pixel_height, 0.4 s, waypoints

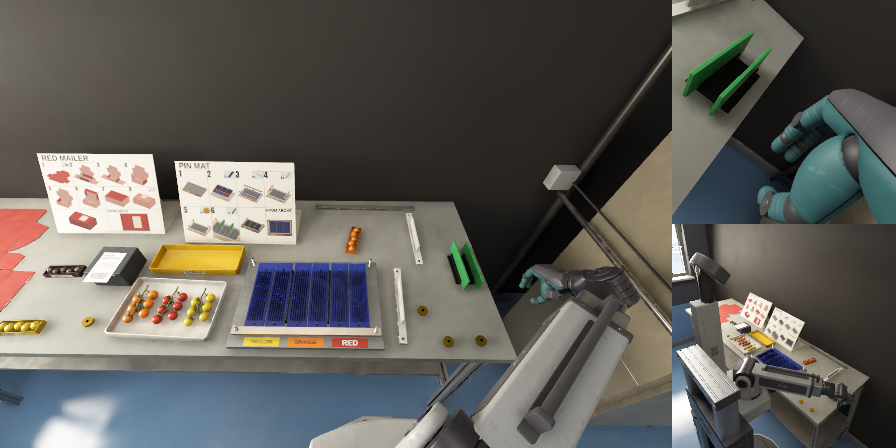R 553 721 431, -2 100 -1, -1 1 100, 34, tips 16 23 122, 24 72 123, 7 72 123, -9 32 78, -18 32 70. Base. Head 1 46. Camera 832, 0 72 70, 100 0 0

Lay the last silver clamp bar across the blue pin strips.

R476262112500501500501t500500500i500499500m500500500r500500499l500500500 B500500500 E500500
